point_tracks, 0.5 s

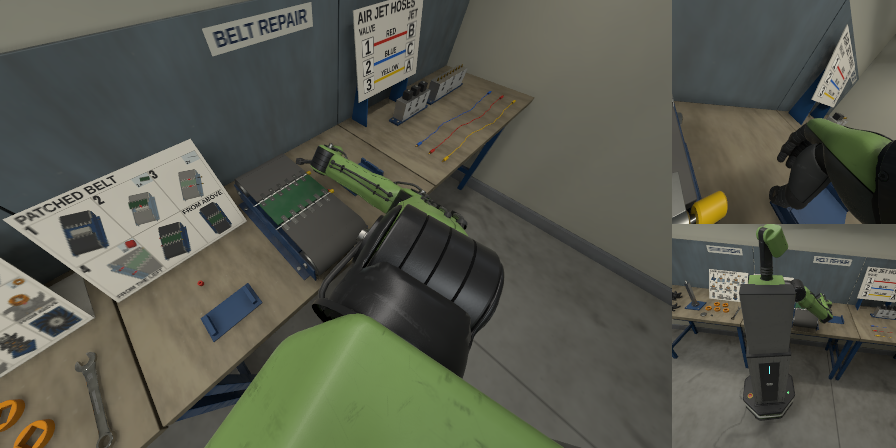R -21 -220 865, 1 33 95, 24 -92 32, 34, tips 15 22 125, 24 71 126, 6 71 125, -10 40 66. Base. Head -56 56. Camera 667, 0 -56 -83
0: (328.5, 145.9, 0.752)
1: (327.7, 172.1, 0.857)
2: (331.2, 160.3, 0.874)
3: (0.015, 0.022, 0.125)
4: (0.024, 0.071, 0.126)
5: (0.006, 0.071, 0.125)
6: (-0.010, 0.040, 0.066)
base: (0.000, 0.000, 0.000)
head: (-0.978, 0.980)

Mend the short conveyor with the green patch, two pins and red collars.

0: (334.8, 152.5, 0.731)
1: (332.1, 176.2, 0.841)
2: (332.2, 163.1, 0.854)
3: (0.015, 0.023, 0.124)
4: (0.024, 0.071, 0.125)
6: (-0.010, 0.041, 0.066)
